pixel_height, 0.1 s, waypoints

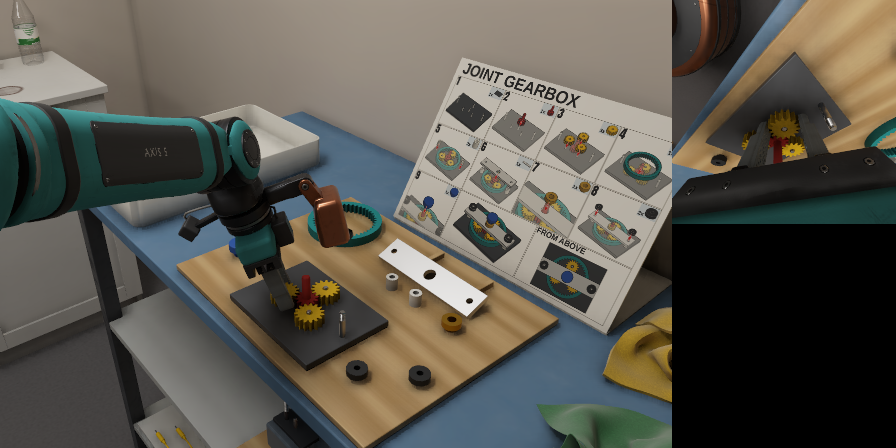R -78 548 734, 30 95 4, -14 0 99, 40. Camera 591, 0 51 86, 100 1 0

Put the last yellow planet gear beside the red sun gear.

R283291041500499500491
